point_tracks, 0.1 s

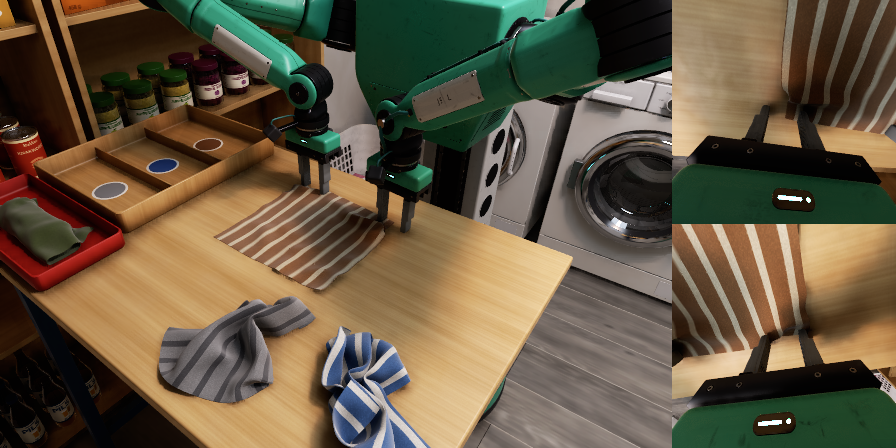R -44 -84 1042, 3 82 57, -75 -36 55, 42. L 109 -8 933, -1 80 60, -75 -40 53, 42. Base. Camera 551, -1 -81 -58
0: (311.0, 129.6, 0.974)
1: (325.1, 187.6, 1.025)
2: (303.4, 178.3, 1.059)
10: (398.4, 162.6, 0.862)
11: (379.8, 212.3, 0.949)
12: (406.7, 225.3, 0.917)
base: (0.000, 0.000, 0.000)

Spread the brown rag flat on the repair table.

0: (309.8, 130.4, 0.977)
1: (324.4, 188.4, 1.027)
2: (302.0, 178.8, 1.063)
10: (399.0, 163.5, 0.860)
11: (380.3, 213.1, 0.949)
12: (408.3, 226.4, 0.915)
